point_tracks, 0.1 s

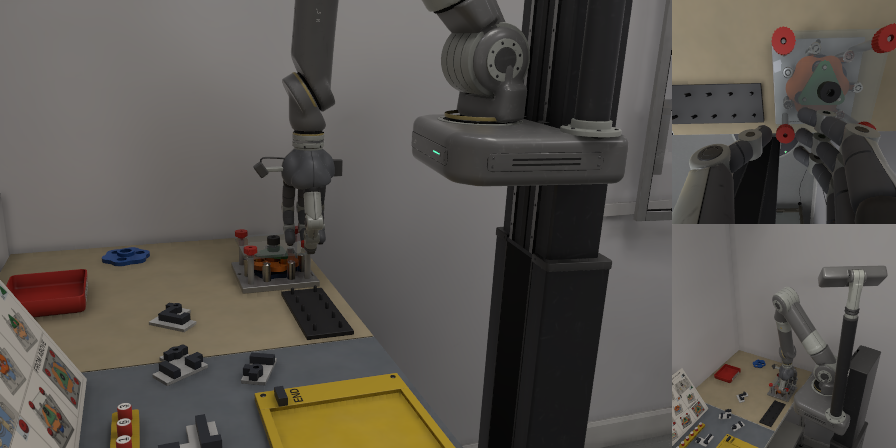R -54 26 1242, -2 96 27, -22 -27 94, 31, tips 0 -28 175, 30 26 178, 0 26 178, -30 26 178. Base. Camera 467, 2 -96 -28
0: (307.2, 175.6, 1.209)
1: (309.4, 240.3, 1.218)
2: (304.6, 232.6, 1.266)
3: (0.000, -0.028, 0.175)
4: (0.030, 0.026, 0.178)
5: (0.000, 0.026, 0.178)
6: (-0.030, 0.026, 0.178)
base: (0.000, 0.000, 0.000)

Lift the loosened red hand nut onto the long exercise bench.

0: (306.6, 175.6, 1.209)
1: (302.3, 240.2, 1.218)
2: (310.0, 232.7, 1.266)
3: (0.000, -0.029, 0.175)
6: (-0.030, 0.025, 0.178)
